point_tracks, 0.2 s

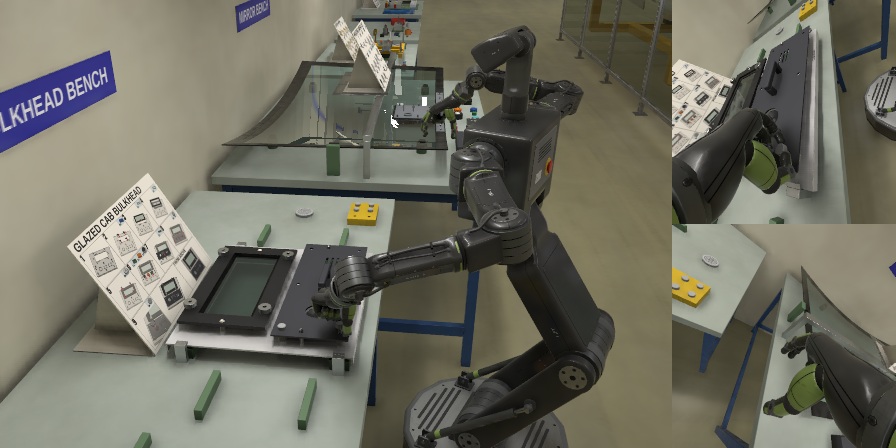R 353 -309 2131, 1 90 43, -93 -15 33, 81, tips 15 -1 125, 24 94 126, 7 95 125, -10 40 66, -21 40 59. L 9 223 1322, 0 89 46, 37 43 -82, 4, tips 18 -33 106, 18 -60 107, 6 -44 66, -10 -42 59, -21 -41 53. Base. Camera 846, -1 -90 -43
0: (440.4, 98.0, 2.079)
1: (452.8, 134.2, 2.114)
2: (423.8, 131.2, 2.148)
3: (0.015, -0.001, 0.125)
4: (0.024, 0.094, 0.126)
5: (0.007, 0.095, 0.125)
6: (-0.010, 0.040, 0.066)
7: (-0.021, 0.040, 0.059)
10: (339.2, 280.4, 1.267)
11: (341.2, 331.5, 1.312)
12: (336.9, 325.1, 1.332)
13: (0.018, -0.033, 0.106)
14: (0.018, -0.060, 0.107)
15: (0.006, -0.044, 0.066)
16: (-0.010, -0.042, 0.059)
17: (-0.021, -0.041, 0.053)
base: (0.000, 0.000, 0.000)

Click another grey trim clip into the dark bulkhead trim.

3: (0.015, -0.002, 0.125)
5: (0.007, 0.094, 0.125)
10: (339.0, 281.8, 1.268)
11: (340.8, 332.3, 1.315)
12: (337.2, 326.9, 1.332)
13: (0.018, -0.035, 0.105)
14: (0.018, -0.055, 0.106)
15: (0.006, -0.045, 0.066)
16: (-0.010, -0.042, 0.058)
